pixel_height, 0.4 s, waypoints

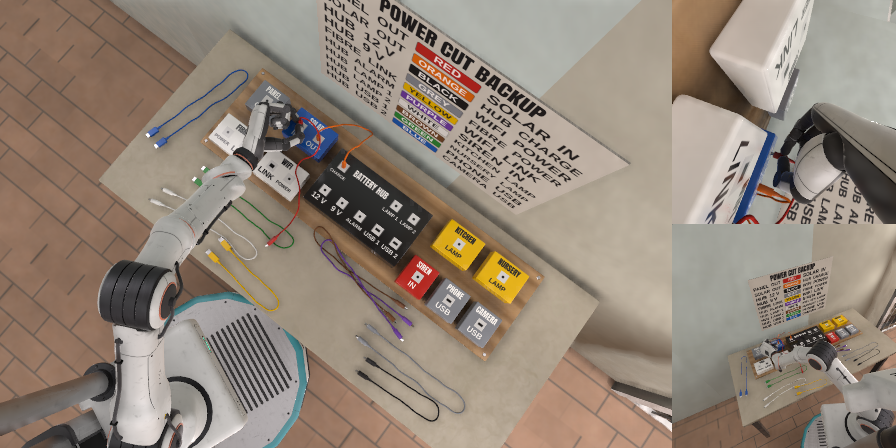R -92 1200 456, 88 37 29, -32 0 95, 0, tips 24 53 155, 26 78 157, 9 64 89, -14 61 79, -31 59 72. Base. Camera 1277, 0 99 15, 100 0 0

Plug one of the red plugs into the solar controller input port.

R301122072500500500500t504515492i503486491m500500500r500500500l500500501 B500500500
